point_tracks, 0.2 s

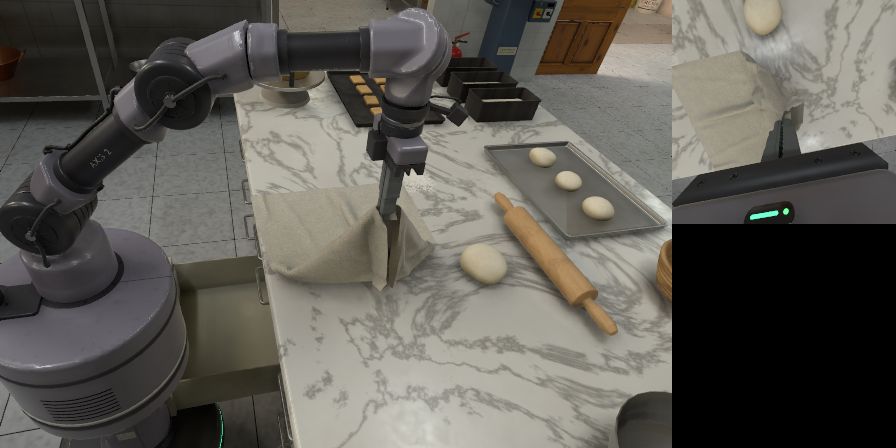R 86 -33 740, -7 75 65, 25 65 -72, 2. Camera 1533, 9 -75 -65
0: (397.1, 141.7, 0.661)
1: (383.4, 199.7, 0.748)
2: (387.8, 207.8, 0.731)

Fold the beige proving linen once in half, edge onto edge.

0: (388.8, 126.9, 0.694)
1: (376.1, 185.3, 0.778)
2: (379.8, 191.9, 0.763)
